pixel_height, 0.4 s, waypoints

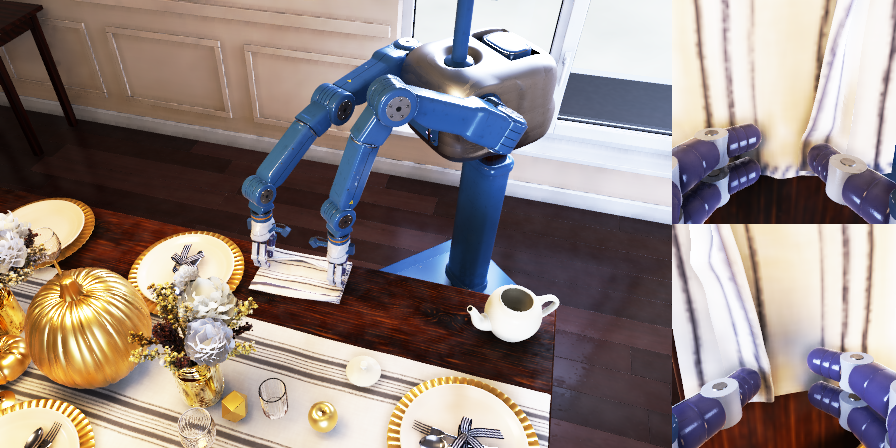R -227 1201 1151, 0 99 -11, -31 -10 -95, 28, tips 0 -23 145, 12 22 146, -12 22 146. L -14 1202 1080, 0 100 0, 31 0 95, 28, tips 0 23 146, 12 -22 147, -12 -22 146. Camera 1220, -1 68 73, 100 2 0

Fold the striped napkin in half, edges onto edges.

R266256019499500501503t500497501i500500500m500501500 L339274016500500500538t500523499i500484500m500484500
